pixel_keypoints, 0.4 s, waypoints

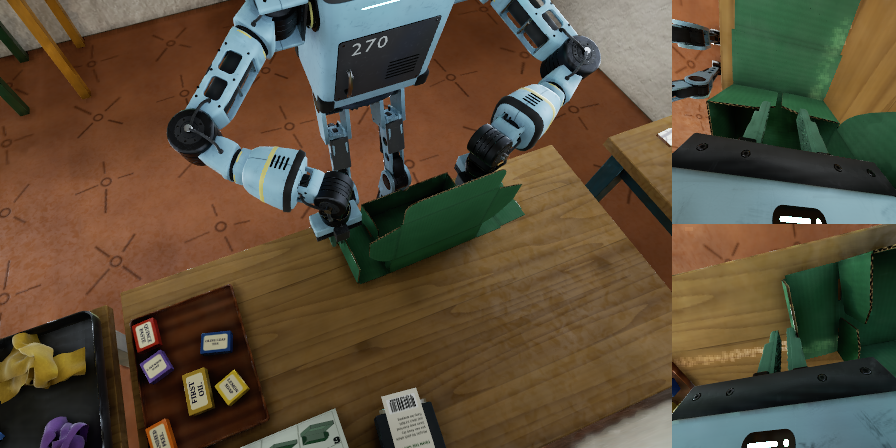R 2 39 1022, 3 49 87, 92 -35 16, 10. L 338 -66 1068, 3 50 87, 36 80 -47, 38. Base. Camera 999, -3 -48 -88

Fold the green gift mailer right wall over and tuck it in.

R509470474501515479530495479 L639424515633479513621449515 B500500500
